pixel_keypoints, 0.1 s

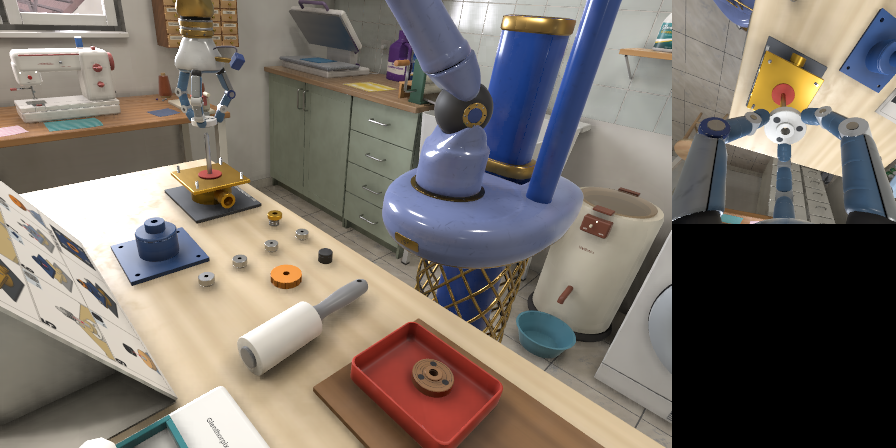R -266 -218 826, -6 88 48, -82 23 -52, 43, tips 0 -27 146, 26 16 146, -27 16 147. Base. Camera 410, 6 -88 -48

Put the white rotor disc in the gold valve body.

R363252507380343502357346512t500511496i486493495m516493494 B500500500
